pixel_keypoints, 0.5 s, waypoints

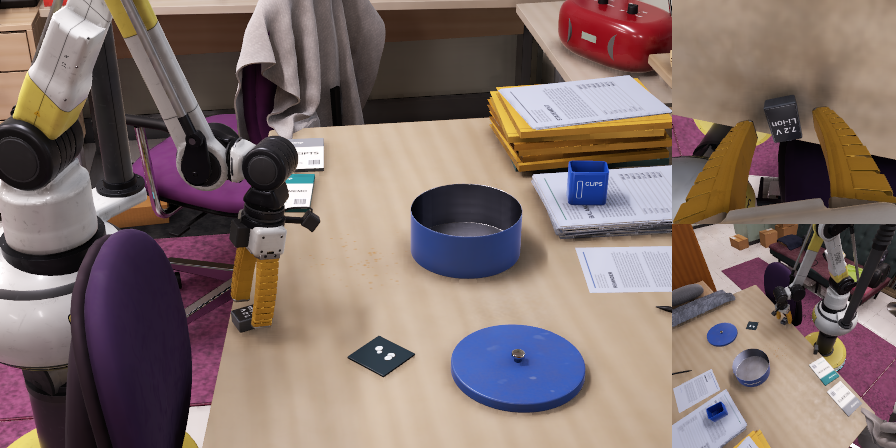R -139 141 1763, -15 90 41, 43 43 -80, 70. Camera 1007, -3 -87 -49

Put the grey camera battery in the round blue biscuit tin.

R424541504405619503424658505
